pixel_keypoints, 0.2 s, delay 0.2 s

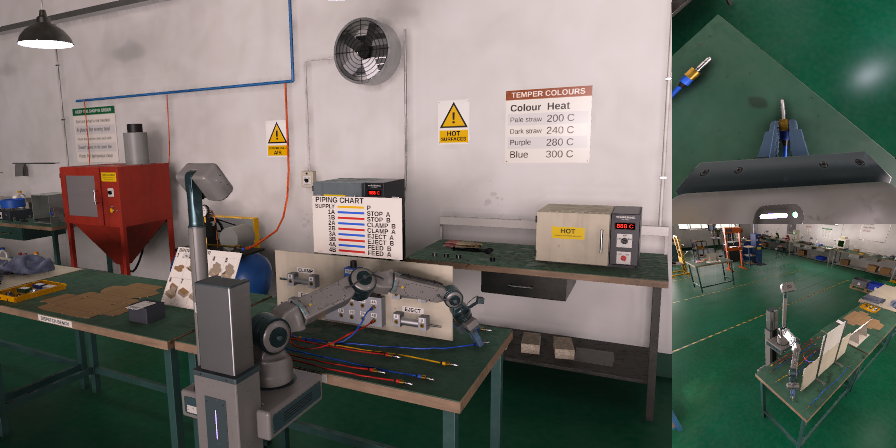R 542 449 2116, 51 82 27, 29 14 -95, 13. Base. Camera 1625, -3 -99 -16

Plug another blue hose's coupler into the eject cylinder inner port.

R626636498639671495642674501 B500500500
